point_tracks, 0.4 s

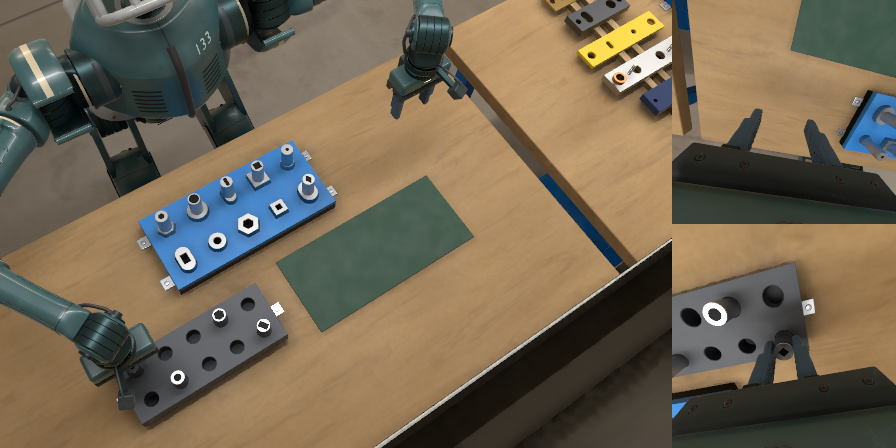R -359 252 1171, -6 40 91, -84 48 -27, 24. L 147 -238 1320, -7 41 91, -83 48 -28, 60. Base. Camera 1253, 6 -41 -91
0: (115.4, 350.1, 1.061)
1: (143.1, 359.0, 1.177)
2: (120.2, 372.4, 1.165)
10: (420.3, 66.1, 1.211)
11: (392.8, 112.2, 1.309)
12: (425.0, 95.1, 1.331)
base: (0.000, 0.000, 0.000)

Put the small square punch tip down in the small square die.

0: (109.6, 343.6, 1.027)
1: (132.3, 357.1, 1.139)
2: (121.5, 363.3, 1.133)
10: (420.2, 66.2, 1.211)
11: (392.8, 112.3, 1.309)
12: (424.9, 95.2, 1.331)
